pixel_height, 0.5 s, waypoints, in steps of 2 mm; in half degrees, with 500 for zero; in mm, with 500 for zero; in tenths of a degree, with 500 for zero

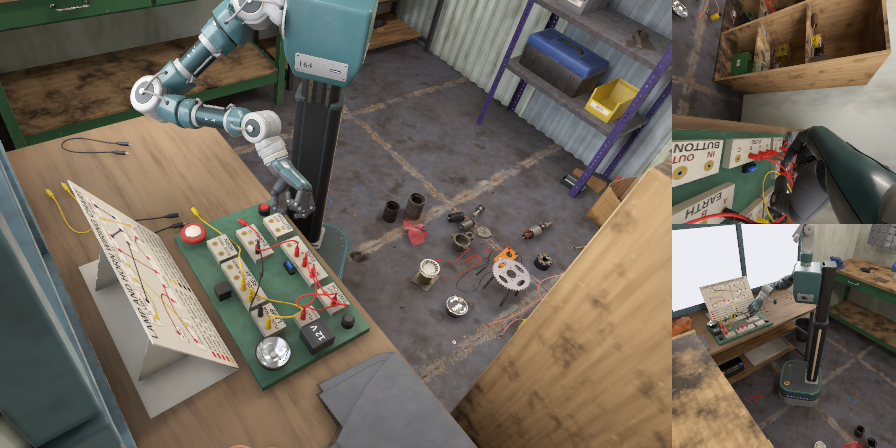R 8 875 792, -12 76 -64, 99 1 -17, 9, tips 18 30 107, 18 64 108, 6 43 74, -10 40 66, -21 39 60. Base. Camera 1791, 10 74 67, 99 -14 0

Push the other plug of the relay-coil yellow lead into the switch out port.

R244194459558458504501t500500500i499500500m500500500r500500500l500500500 B500500500
